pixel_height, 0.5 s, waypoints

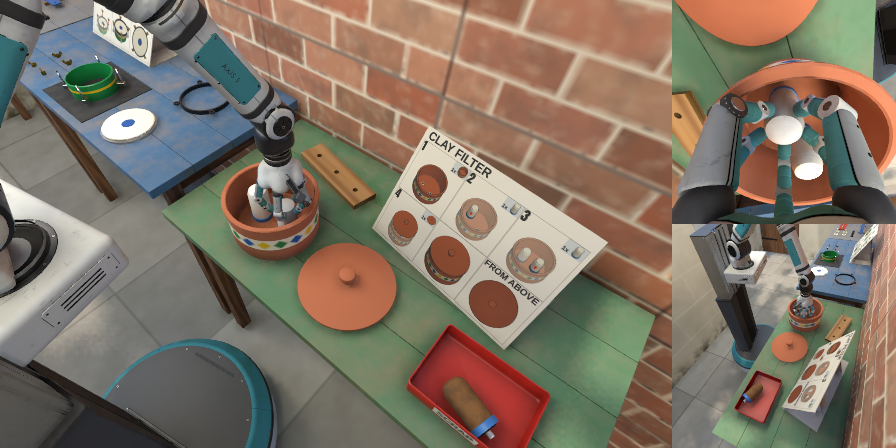R -123 688 606, 0 100 0, -91 0 41, 45, tips 0 -31 146, 30 -10 146, 18 25 147, -18 25 147, -29 -9 147. Base. Camera 805, 0 78 62, 100 0 0

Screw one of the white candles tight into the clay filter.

R284205116500601500485t500512496i486505493m490487493r509487493l514503494 B500500500
